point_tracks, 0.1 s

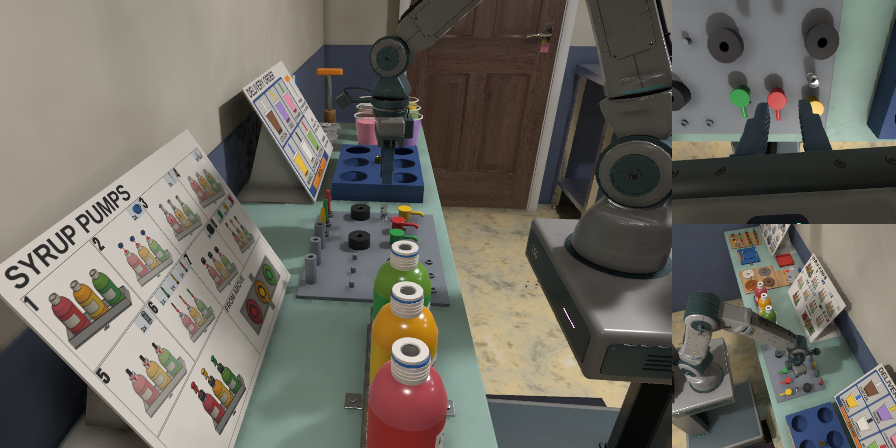R 100 -98 947, 0 90 44, 1 -44 90, 28. Camera 1265, 0 -89 -45
0: (388.5, 113.1, 0.894)
1: (386.4, 178.0, 0.926)
2: (384.5, 169.5, 0.969)

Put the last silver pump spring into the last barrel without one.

0: (386.5, 123.9, 0.937)
1: (384.2, 185.5, 0.969)
2: (383.6, 177.0, 1.012)
